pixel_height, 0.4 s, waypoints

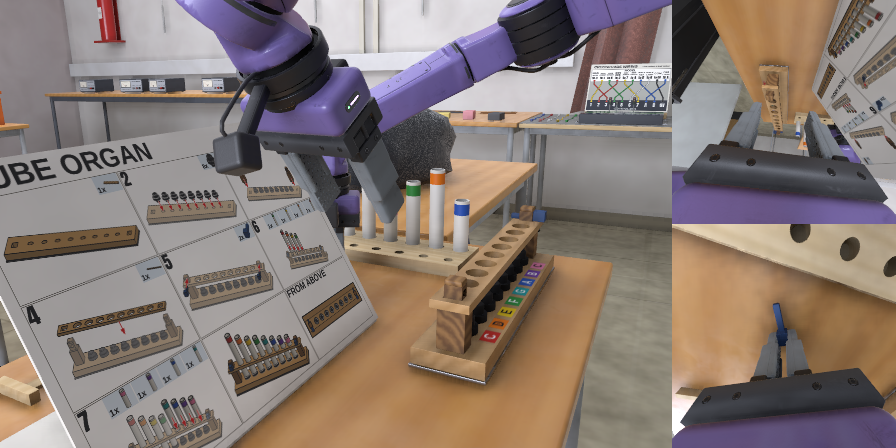R -15 314 872, 1 100 0, 100 -1 -7, 13. L 14 114 498, 37 82 44, -77 0 64, 62. Base. Camera 330, -1 27 96, 100 2 0

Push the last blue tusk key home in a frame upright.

R336239063500497501487 L354196216 B500500500
